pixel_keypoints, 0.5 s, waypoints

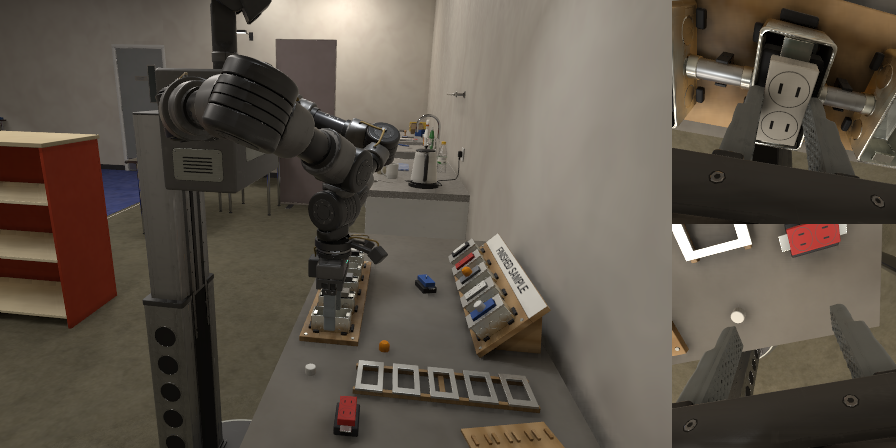R -6 170 863, -2 96 29, -13 29 -95, 70. L 4 182 1274, -2 96 29, -14 29 -95, 32. Base. Camera 619, 2 -96 -29

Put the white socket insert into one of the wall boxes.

R496544501499615500492649500 L502536500499602495502588505 B500500499
